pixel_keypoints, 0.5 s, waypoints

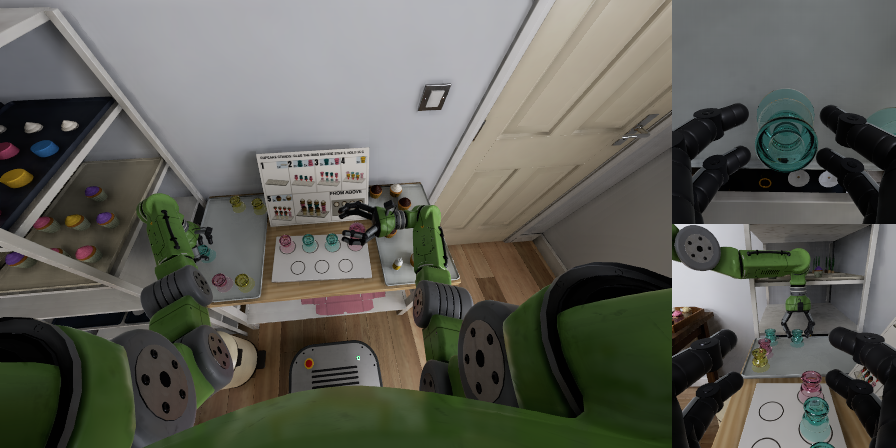R 28 0 684, -100 8 -5, -9 -83 55, 67, tips 19 -42 147, 18 41 147, -18 41 147, -18 -41 147. L -498 98 839, 0 55 84, 9 83 -55, 51, tips 19 33 147, 18 -34 147, -18 -34 147, -18 34 146. Base. Camera 813, 0 -55 -84

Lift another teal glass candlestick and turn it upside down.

R546494500510515504506484496t500500500i500500500m500500500r500500500 L349514502366548505369527498t500495500i500505500m500505500r500495500
